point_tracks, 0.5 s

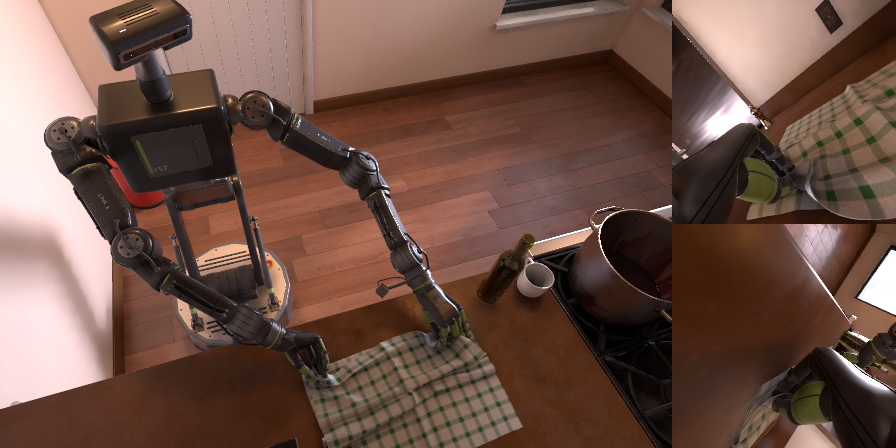R -44 360 981, 51 85 -13, 63 -27 73, 0, tips 14 39 125, 21 50 125, 4 48 126, -13 47 122, -27 48 109. L 268 287 1039, 26 84 47, -52 -29 80, 0, tips 15 -36 125, 22 -51 126, 3 -52 126, -12 -47 122, -27 -90 109. Camera 1946, 3 -58 -81
0: (291.1, 330.8, 0.996)
1: (313.6, 378.0, 0.974)
2: (319.2, 373.4, 0.988)
3: (0.014, 0.039, 0.125)
4: (0.021, 0.050, 0.125)
5: (0.004, 0.048, 0.126)
6: (-0.013, 0.047, 0.122)
7: (-0.027, 0.048, 0.109)
10: (435.3, 302.0, 0.982)
11: (439.4, 335.9, 1.047)
12: (445.3, 340.1, 1.030)
13: (0.015, -0.036, 0.125)
14: (0.022, -0.051, 0.126)
15: (0.003, -0.052, 0.126)
16: (-0.012, -0.047, 0.122)
17: (-0.027, -0.090, 0.109)

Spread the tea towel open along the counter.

0: (282.9, 316.9, 0.981)
1: (308.1, 363.2, 0.956)
2: (313.4, 358.8, 0.972)
3: (0.015, 0.047, 0.122)
4: (0.021, 0.045, 0.124)
5: (0.004, 0.045, 0.125)
10: (438.2, 282.5, 0.973)
11: (443.0, 319.5, 1.033)
12: (448.7, 323.3, 1.017)
13: (0.016, -0.052, 0.120)
14: (0.020, -0.042, 0.122)
15: (0.004, -0.047, 0.124)
16: (-0.012, -0.048, 0.122)
17: (-0.028, -0.090, 0.109)
